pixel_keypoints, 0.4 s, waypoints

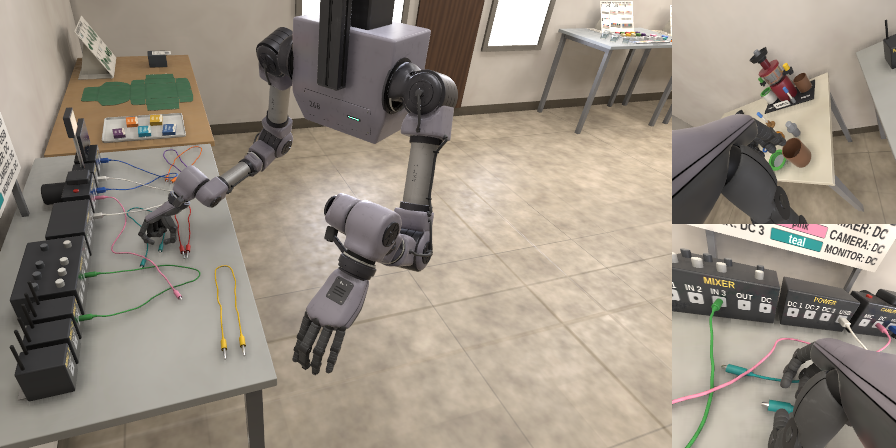R -530 62 1393, -2 97 25, -100 -4 7, 13, tips 15 27 108, 23 66 110, 5 43 74, -11 40 66, -27 38 60. L -22 203 819, -6 82 57, 60 -43 68, 96, tips 15 12 123, 26 -106 124, 5 -106 125, -16 -106 122, -40 -102 103. Base. Camera 897, 6 -82 -57

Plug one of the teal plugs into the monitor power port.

R324478512331536511323535510t500500500i500500500m500500500r500500500l500500500 L490594500t500500500i500500500m500500500l500500500 B500500500
